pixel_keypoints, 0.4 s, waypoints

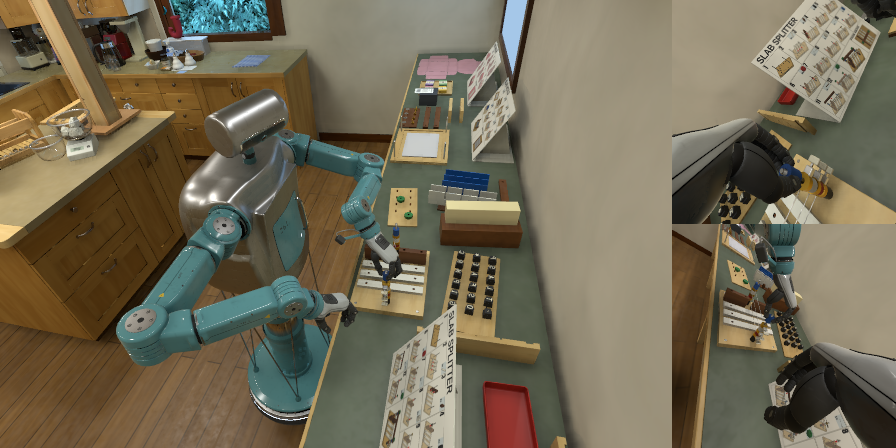R 0 255 985, 10 77 63, 86 -38 34, 33, tips 15 23 124, 22 70 125, 4 71 125. L 151 152 1174, 11 76 64, -78 -33 53, 13, tips 16 -31 124, 21 -58 125, 4 -59 126. Base. Camera 1893, -9 -77 -63

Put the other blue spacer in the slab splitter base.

R494602500491654502507641499t500500500i500499501m500500500 L547536509546577506551580511t501484495i499507498m500507497 B500500500
